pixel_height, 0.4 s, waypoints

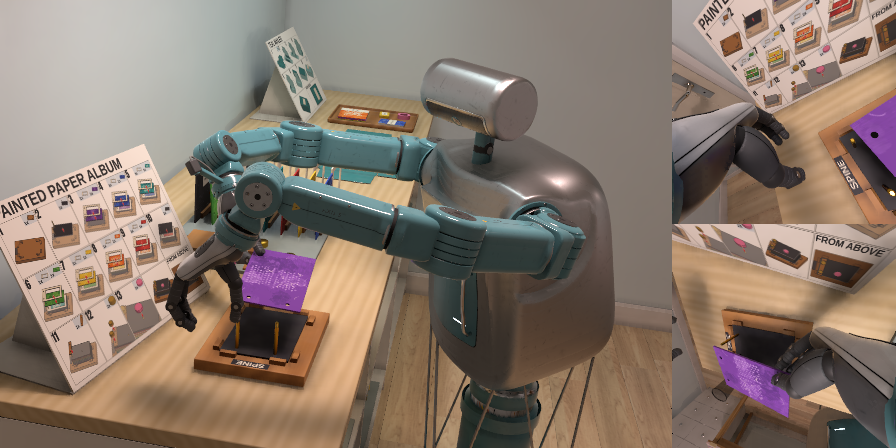R -86 587 1368, 64 16 -75, -17 98 7, 0, tips 16 41 123, 22 53 123, 3 51 124. L -135 596 1138, 20 98 0, 98 -20 1, 50, tips 15 -14 124, 21 -79 125, 4 -79 125. Base. Camera 717, 3 35 93, 100 -9 0

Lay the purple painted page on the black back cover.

R256256126499501498500t500529484i498483491m502490494 L211316121t500500500i500500500m500500500
